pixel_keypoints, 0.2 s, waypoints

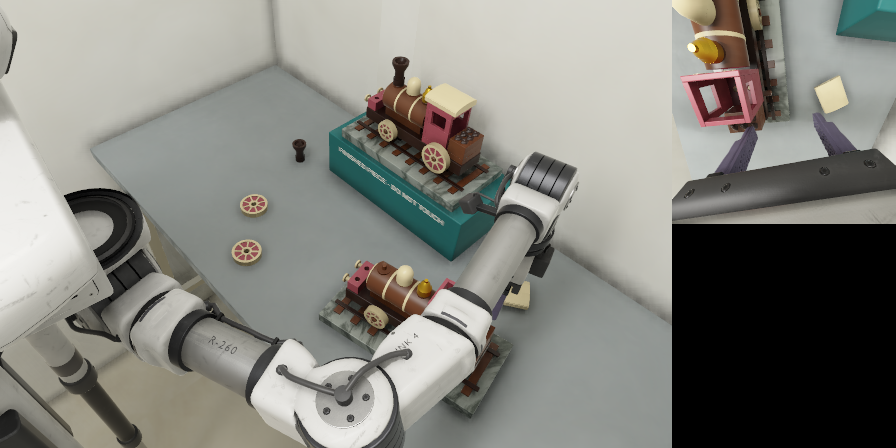R 252 101 809, 0 67 74, 49 -65 58, 78. Base. Camera 813, 0 -67 -74

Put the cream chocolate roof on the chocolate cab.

R691507554664615548677549548 B500500500
